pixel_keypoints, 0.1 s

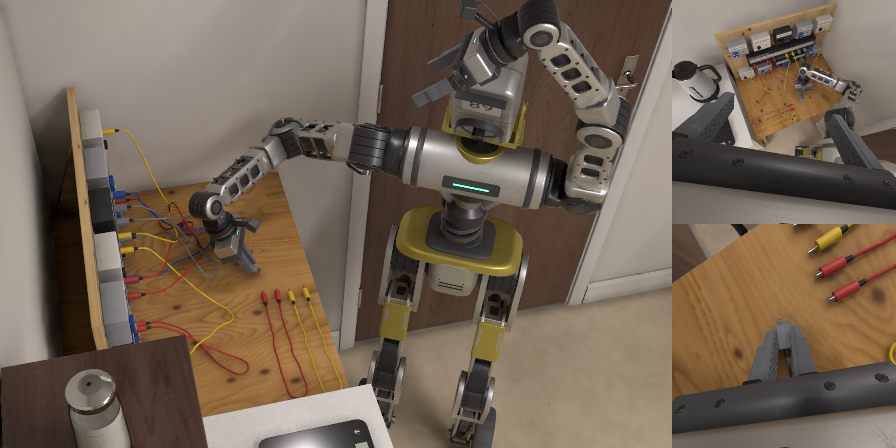R -204 95 2154, 40 65 64, -3 71 -70, 16. L 154 -238 1519, -76 34 55, 29 -58 76, 110. Base. Camera 1646, 5 -70 -71

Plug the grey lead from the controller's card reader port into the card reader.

R386492490411539486410549491 L652238500 B500500500
